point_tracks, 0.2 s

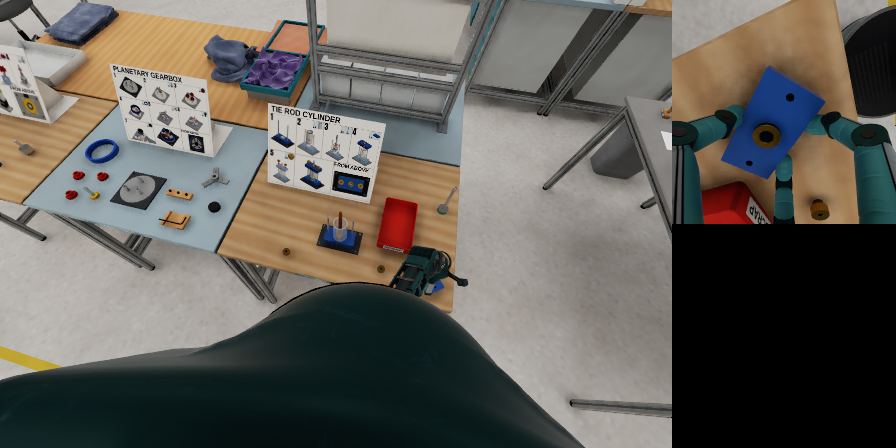R 287 179 934, 1 49 87, -91 36 -19, 58, tips 0 -51 153, 27 15 150, -26 15 150. Base. Camera 1720, 0 -50 -87
0: (432.8, 264.0, 0.829)
1: (432.2, 272.6, 0.941)
2: (412.0, 282.0, 0.926)
3: (0.000, -0.051, 0.153)
4: (0.027, 0.015, 0.150)
5: (-0.026, 0.015, 0.150)
base: (0.000, 0.000, 0.000)

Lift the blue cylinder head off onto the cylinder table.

0: (432.8, 264.0, 0.830)
1: (431.9, 272.9, 0.942)
2: (411.8, 282.2, 0.926)
3: (0.000, -0.052, 0.153)
4: (0.028, 0.016, 0.150)
5: (-0.027, 0.016, 0.150)
